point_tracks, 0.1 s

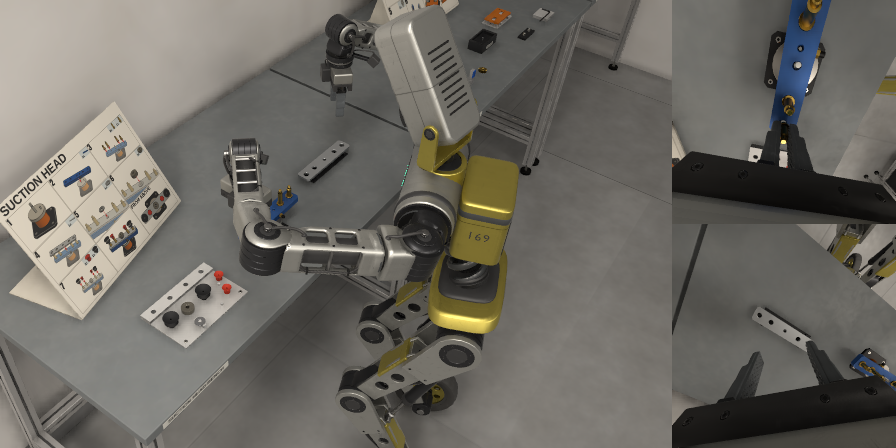R 3 -308 1868, -5 72 69, 19 68 -70, 60. L -205 0 1688, -5 72 69, 81 43 -39, 11. Base. Camera 2118, 5 -72 -69
0: (338.5, 61.8, 1.786)
1: (333.1, 94.1, 1.896)
2: (339.0, 111.9, 1.840)
10: (244.8, 183.5, 1.605)
11: (251.6, 225.6, 1.682)
12: (241.5, 220.0, 1.694)
base: (0.000, 0.000, 0.000)

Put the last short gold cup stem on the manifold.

0: (338.5, 61.9, 1.786)
1: (333.1, 94.1, 1.896)
2: (339.0, 111.9, 1.840)
10: (245.0, 184.9, 1.608)
11: (250.1, 226.0, 1.687)
12: (243.5, 222.3, 1.695)
